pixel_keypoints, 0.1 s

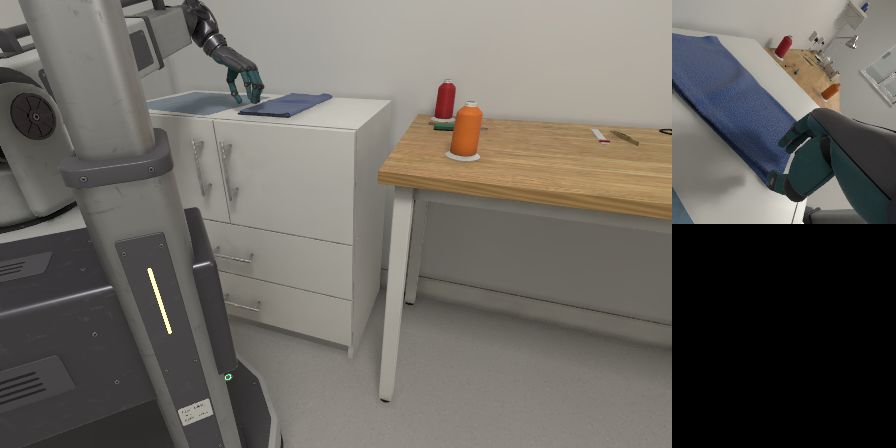R -247 -352 991, 4 88 47, 98 5 -18, 36, tips 15 22 122, 21 73 123, 4 73 122, -13 74 120, -27 73 107. Camera 1013, -1 -87 -49

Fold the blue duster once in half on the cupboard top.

R405250506t500500500m500500500r500500499l500500500
